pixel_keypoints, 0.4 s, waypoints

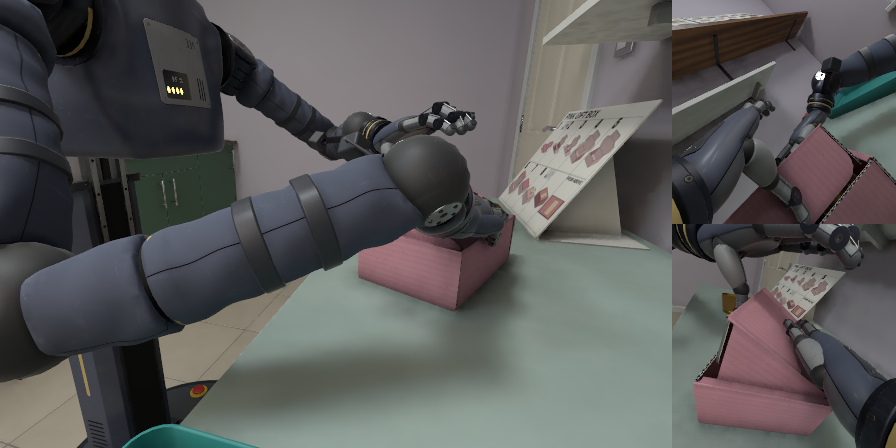R 144 37 468, 3 68 73, 75 -50 43, 30, tips 53 103 77, 27 143 97, 4 153 102, -18 145 98, -29 100 104. L 128 -62 468, 36 84 -41, -23 50 83, 96, tips 16 36 107, 21 -130 106, 4 -130 108, -12 -131 104, -30 -124 85. Base. Camera 1011, 1 -96 -27

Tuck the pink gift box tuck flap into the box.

R617446514589561501612529507t501498503i500501500m500500500r500500500l501501499 L553341500573466500611389499t497497501i500500500m500500500r500500500l500499499 B500500500
